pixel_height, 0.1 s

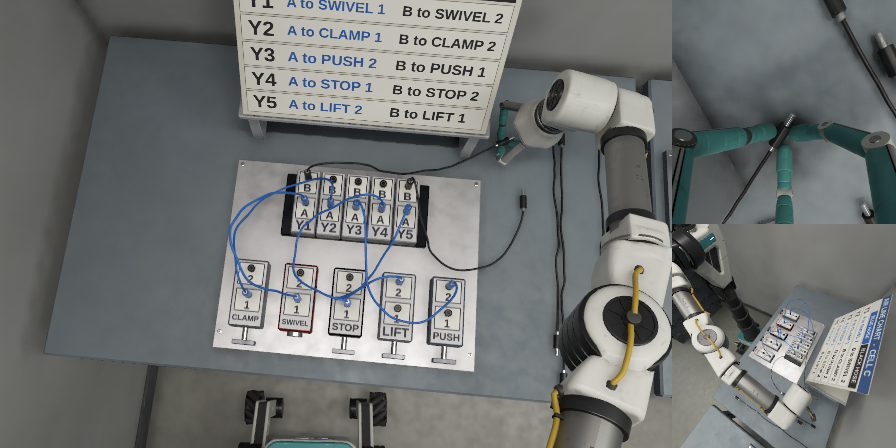R 322 1071 431, -8 98 17, 43 19 -88, 13, tips 0 -15 198, 10 6 198, -10 6 198. Base. Camera 1083, -1 97 24, 100 1 0

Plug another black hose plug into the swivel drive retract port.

R506148012500496500487t500503499i497498499m503498499
